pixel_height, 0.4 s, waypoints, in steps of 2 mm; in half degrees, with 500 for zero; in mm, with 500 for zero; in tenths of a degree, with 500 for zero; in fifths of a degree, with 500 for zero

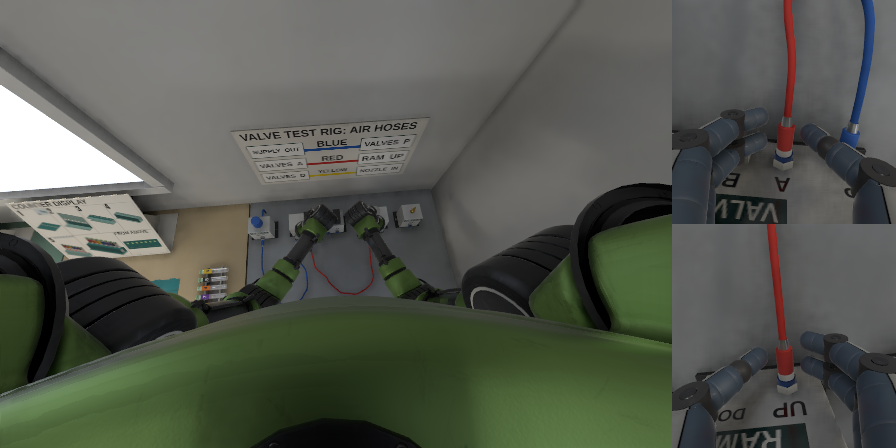R 139 925 309, -4 100 -1, -100 -4 -9, 27, tips 0 -22 146, 12 22 147, -12 21 146. L -109 923 285, 2 100 0, -100 2 -9, 27, tips 0 23 146, 12 -21 147, -12 -21 146. Base. Head -5 69. Camera 1819, 0 93 36, 100 0 0

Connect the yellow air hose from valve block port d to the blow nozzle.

R374235461500511498503t500498499i500500500m500502500 L308241461501491497502t500501500i500498500m500498500 B500500500
